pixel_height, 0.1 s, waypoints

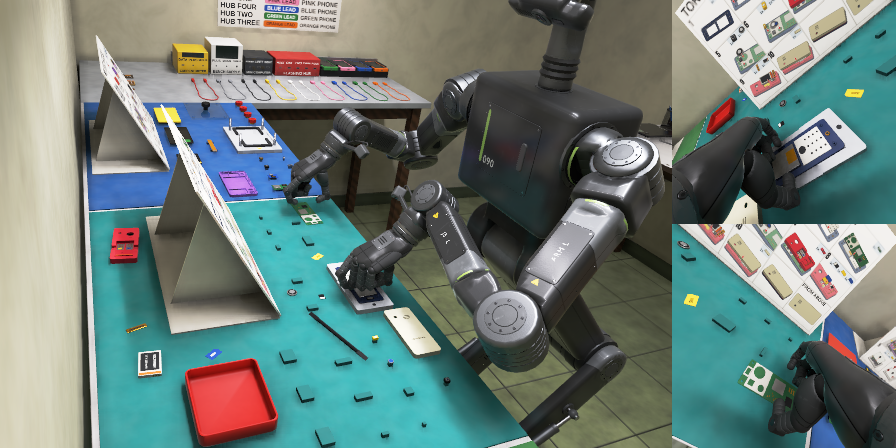R 0 611 1231, 0 100 0, -91 0 -41, 30, tips 16 16 107, 16 78 108, 6 44 74, -10 40 66, -22 39 59. L 128 623 906, -4 100 -1, 93 4 37, 26, tips 17 -18 106, 16 -75 107, 6 -43 74, -10 -40 66, -22 -39 59. Base. Camera 634, 6 47 88, 99 -12 0

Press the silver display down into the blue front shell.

R306204024500499500499t500500500i500500501m500500500r500500500l501500500 L362289010500500500501t499499500i500500501m500500500r500500500l500500500 B500500500
